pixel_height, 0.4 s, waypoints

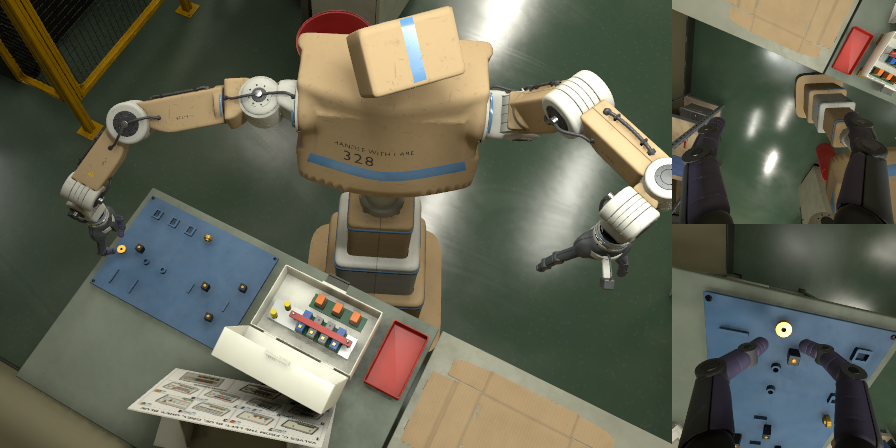R -613 1654 737, 1 100 0, 31 0 95, 33, tips 0 -25 146, 0 24 146. L 447 1201 472, 0 100 0, -100 0 8, 126, tips 0 75 146, 0 -74 147. Base. Camera 1718, -1 90 43, 100 1 0

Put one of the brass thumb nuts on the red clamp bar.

R120247017500500500491t500507500i500496501 L581268517500500500500 B500500500
